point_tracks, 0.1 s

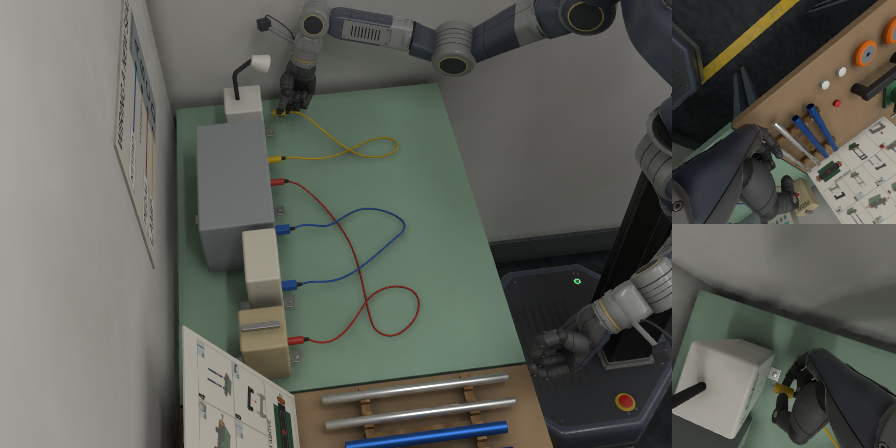R -125 -234 1828, -30 95 -1, -5 0 100, 2, tips 18 34 106, 18 58 108, 6 45 63, -10 43 56, -22 42 51. L 307 220 1329, -98 17 -9, -6 -70 -71, 15, tips 17 -26 106, 17 -68 108, 7 -44 74, -10 -40 66, -21 -39 59. Base. Camera 1306, -2 -64 -77
0: (294.7, 65.4, 1.829)
1: (278.3, 116.5, 1.817)
2: (278.5, 117.7, 1.839)
3: (0.018, 0.034, 0.106)
4: (0.018, 0.058, 0.108)
5: (0.006, 0.045, 0.063)
6: (-0.010, 0.043, 0.056)
7: (-0.022, 0.042, 0.051)
10: (597.1, 345.6, 1.341)
11: (527.3, 353.2, 1.317)
12: (524.9, 365.7, 1.342)
13: (0.017, -0.026, 0.106)
14: (0.017, -0.068, 0.108)
15: (0.007, -0.044, 0.074)
16: (-0.010, -0.040, 0.066)
17: (-0.021, -0.039, 0.059)
base: (0.000, 0.000, 0.000)

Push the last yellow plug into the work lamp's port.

0: (292.3, 65.6, 1.829)
1: (275.8, 116.8, 1.819)
2: (276.2, 117.9, 1.839)
3: (0.018, 0.037, 0.104)
4: (0.019, 0.052, 0.105)
10: (597.0, 345.6, 1.341)
11: (527.2, 353.1, 1.317)
12: (524.9, 365.7, 1.342)
16: (-0.010, -0.040, 0.065)
17: (-0.021, -0.040, 0.060)
